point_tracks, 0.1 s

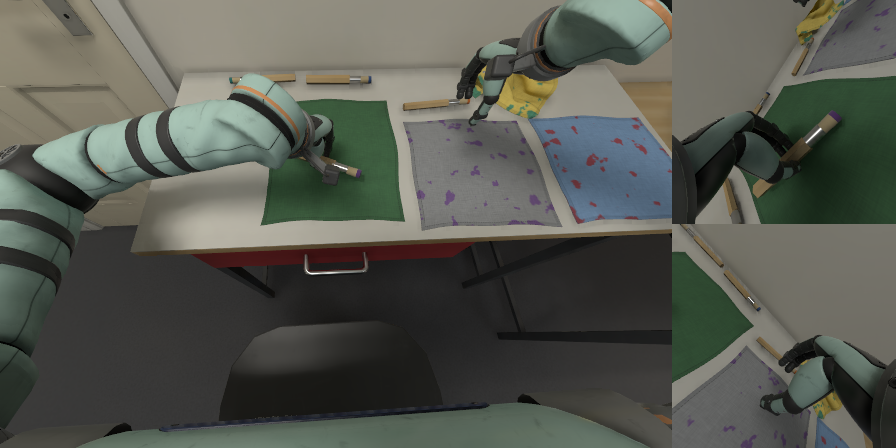R 211 -188 389, -1 41 91, -6 -91 41, 45, tips 13 11 105, 18 68 105, 3 68 105. L -27 -120 448, 1 35 94, -37 87 -32, 14, tips 12 -25 104, 18 -51 105, 3 -52 105. Base. Head -3 52. Camera 1243, 1 -41 -91
0: (522.2, 14.0, 0.280)
1: (474.5, 119.1, 0.376)
2: (463.0, 89.8, 0.403)
3: (0.013, 0.011, 0.105)
4: (0.018, 0.068, 0.105)
5: (0.003, 0.068, 0.105)
10: (314.1, 104.1, 0.336)
11: (316.2, 164.5, 0.443)
12: (323.5, 149.8, 0.454)
13: (0.012, -0.025, 0.104)
14: (0.018, -0.051, 0.105)
15: (0.003, -0.052, 0.105)
base: (0.000, 0.000, 0.000)
head: (-0.058, 0.902)

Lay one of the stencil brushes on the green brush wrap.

3: (0.012, 0.010, 0.104)
10: (320.1, 105.0, 0.336)
11: (322.5, 162.2, 0.445)
12: (325.3, 153.2, 0.452)
13: (0.014, -0.032, 0.102)
14: (0.018, -0.046, 0.103)
15: (0.003, -0.050, 0.104)
base: (0.000, 0.000, 0.001)
